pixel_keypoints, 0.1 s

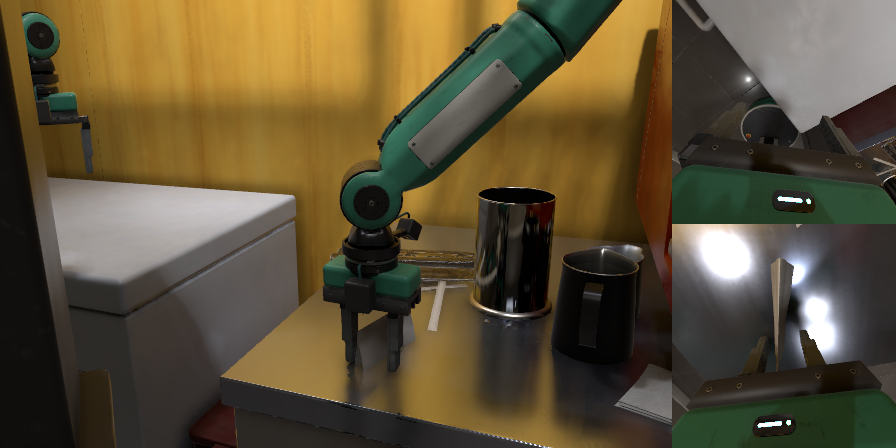R 46 165 733, 3 96 28, 89 10 -44, 46. L -474 -91 961, 2 96 27, 92 -12 36, 110. Camera 376, -2 -96 -27

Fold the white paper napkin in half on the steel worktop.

R537556512
